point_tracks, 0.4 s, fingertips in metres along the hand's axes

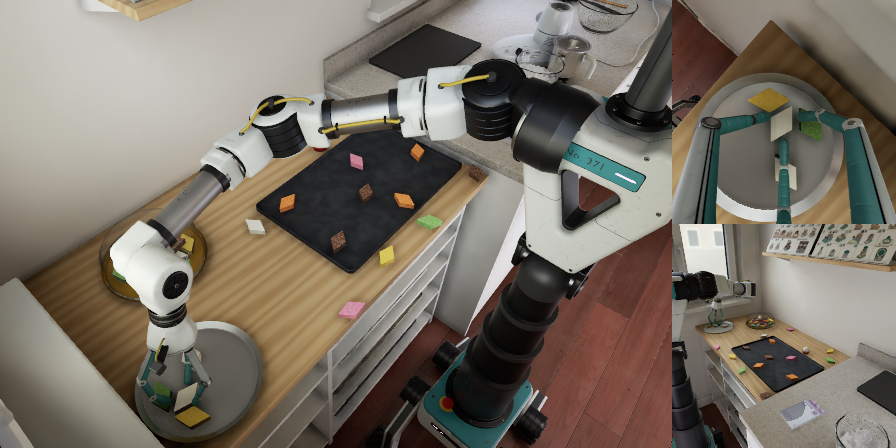R -293 324 900, -6 83 55, -88 -31 37, 47, tips 0 -30 200, 26 15 200, -26 15 199. Base. Camera 915, 0 -67 -74
0: (174.2, 348.8, 0.834)
1: (195.6, 399.6, 0.887)
2: (169.4, 384.2, 0.912)
3 thumb: (0.000, -0.030, 0.200)
4 index: (0.026, 0.015, 0.200)
5 middle: (-0.026, 0.015, 0.199)
base: (0.000, 0.000, 0.000)

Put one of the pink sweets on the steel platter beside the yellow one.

0: (172.4, 341.5, 0.822)
1: (196.5, 394.7, 0.873)
2: (165.5, 376.7, 0.902)
3 thumb: (0.000, -0.036, 0.200)
4 index: (0.031, 0.018, 0.200)
5 middle: (-0.031, 0.018, 0.199)
base: (0.000, 0.000, 0.001)
